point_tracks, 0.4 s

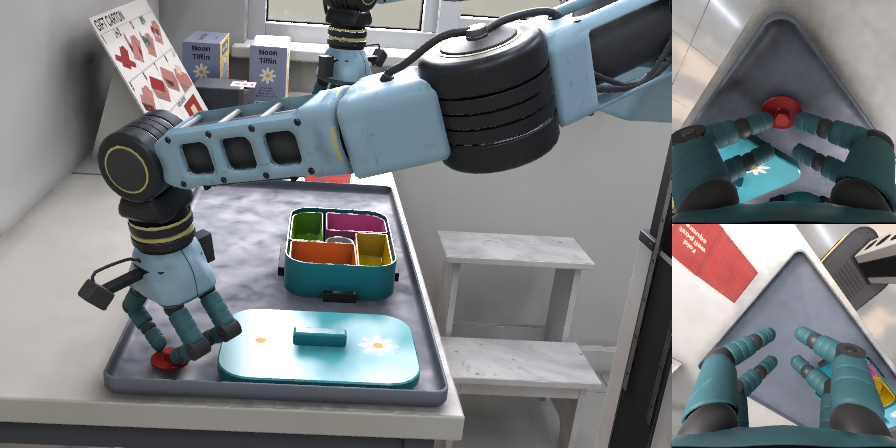R 7 -146 1211, -7 93 36, 73 29 -62, 19, tips 18 -16 130, 19 19 131, -19 15 131, -19 -16 131. L -155 133 785, 6 88 47, -72 -29 63, 17, tips 19 16 109, 19 -17 109, -19 -17 109, -19 17 109. Base. Camera 422, 6 -93 -36
0: (344.8, 54.8, 1.169)
1: (330.6, 128.6, 1.224)
2: (348.6, 133.9, 1.199)
3: (0.018, -0.016, 0.130)
4: (0.019, 0.019, 0.131)
5: (-0.019, 0.015, 0.131)
6: (-0.019, -0.016, 0.131)
10: (165.9, 251.3, 0.729)
11: (174.1, 345.1, 0.797)
12: (195.2, 359.4, 0.774)
13: (0.019, 0.016, 0.109)
14: (0.019, -0.017, 0.109)
15: (-0.019, -0.017, 0.109)
16: (-0.019, 0.017, 0.109)
base: (0.000, 0.000, 0.000)

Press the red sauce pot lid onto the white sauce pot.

0: (344.6, 54.8, 1.169)
1: (330.4, 128.7, 1.223)
2: (348.4, 134.0, 1.199)
10: (165.8, 252.8, 0.730)
11: (176.8, 348.2, 0.795)
12: (192.5, 358.8, 0.777)
13: (0.019, 0.012, 0.109)
14: (0.019, -0.012, 0.109)
15: (-0.019, -0.012, 0.109)
16: (-0.019, 0.012, 0.109)
